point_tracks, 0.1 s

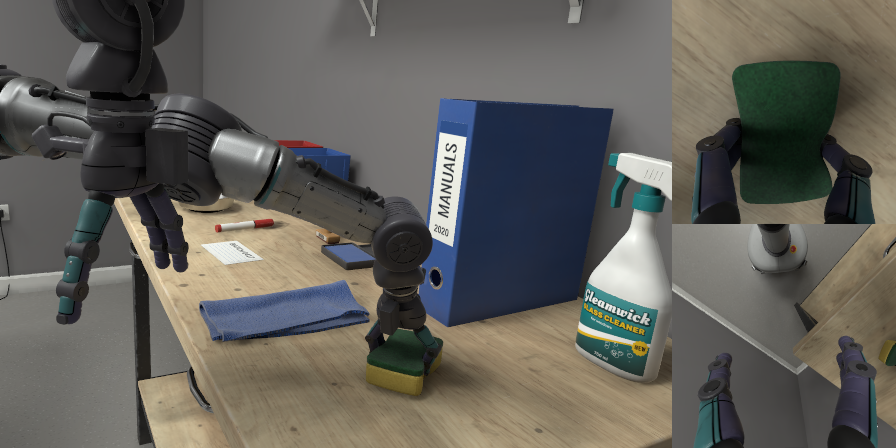R -135 35 356, -6 96 26, 31 -23 92, 83, tips 0 -50 96, 8 49 97, -8 49 97. L 80 161 646, 9 88 47, 85 17 -50, 40, tips 0 26 96, 8 -26 97, -8 -25 97. Camera 337, 6 -96 -26
0: (119.4, 87.3, 0.325)
1: (65.7, 306.8, 0.308)
2: (172.6, 255.2, 0.403)
3: (0.000, -0.050, 0.096)
4: (0.008, 0.049, 0.097)
5: (-0.008, 0.049, 0.097)
10: (398.6, 274.3, 0.590)
11: (426.6, 367.4, 0.631)
12: (379.7, 352.2, 0.661)
13: (0.000, 0.026, 0.096)
14: (0.008, -0.026, 0.097)
15: (-0.008, -0.025, 0.097)

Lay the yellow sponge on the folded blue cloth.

0: (119.0, 87.2, 0.325)
1: (65.4, 306.8, 0.308)
2: (172.4, 255.2, 0.403)
10: (394.4, 258.6, 0.591)
11: (417.8, 350.9, 0.635)
12: (380.6, 339.4, 0.659)
13: (0.000, 0.023, 0.096)
14: (0.008, -0.021, 0.097)
15: (-0.008, -0.022, 0.097)
